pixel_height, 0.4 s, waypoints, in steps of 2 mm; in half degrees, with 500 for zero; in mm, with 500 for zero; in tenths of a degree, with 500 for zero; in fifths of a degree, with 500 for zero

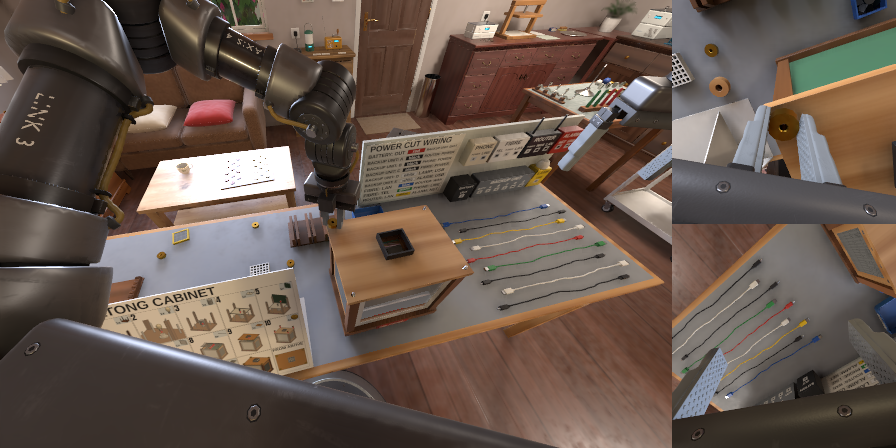R 449 222 309, 0 100 0, -98 0 21, 110. L -8 416 356, 0 100 0, 95 0 -30, 26. Base. Head 12 50. Camera 1454, 0 77 64, 100 0 0

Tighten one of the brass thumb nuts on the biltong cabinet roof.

R608165616 L332221519500605500487 B500500500
